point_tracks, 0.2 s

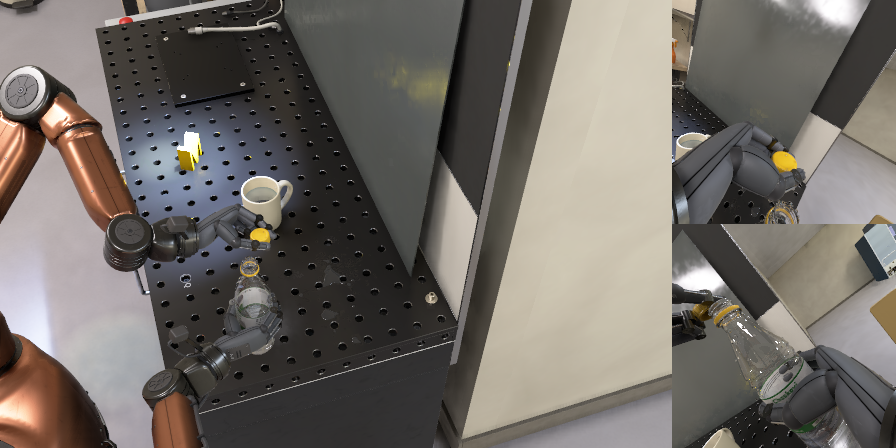R -137 127 1333, 7 -75 65, 100 5 -6, 41, tips 12 12 104, 17 67 105, 4 65 105, -11 68 102. L -108 23 1250, 91 41 3, -30 71 -63, 8, tips 15 -22 103, 15 -46 104, 5 -39 51, -8 -37 46. Camera 1260, 0 -66 -75
0: (243.2, 359.5, 1.254)
1: (236.1, 297.1, 1.335)
2: (271.8, 299.1, 1.331)
3: (0.012, 0.012, 0.104)
4: (0.017, 0.067, 0.105)
5: (0.004, 0.065, 0.105)
6: (-0.011, 0.068, 0.102)
10: (197.7, 206.4, 1.246)
11: (264.0, 243.7, 1.241)
12: (270.1, 231.0, 1.258)
13: (0.015, -0.022, 0.103)
14: (0.015, -0.046, 0.104)
15: (0.005, -0.039, 0.051)
16: (-0.008, -0.037, 0.046)

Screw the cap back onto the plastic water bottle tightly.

0: (243.0, 359.4, 1.254)
1: (240.3, 297.2, 1.334)
2: (267.3, 298.7, 1.331)
3: (0.017, 0.050, 0.091)
4: (0.017, 0.042, 0.099)
5: (0.005, 0.052, 0.102)
6: (-0.010, 0.062, 0.101)
10: (197.9, 206.0, 1.246)
11: (265.0, 241.7, 1.243)
12: (269.5, 232.4, 1.256)
13: (0.015, -0.049, 0.092)
14: (0.017, -0.029, 0.096)
15: (0.005, -0.038, 0.052)
